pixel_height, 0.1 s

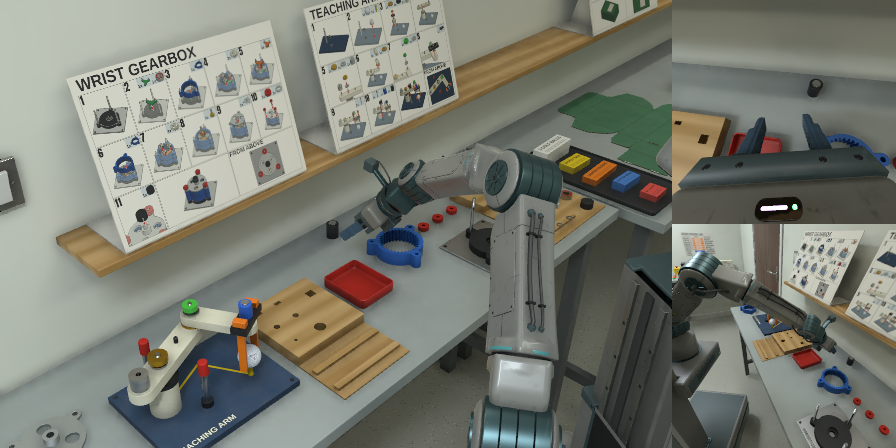R 37 890 1388, -57 72 38, 54 -2 84, 52. Base. Camera 989, 0 54 84, 100 0 0

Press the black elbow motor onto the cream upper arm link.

R357220084500520502500
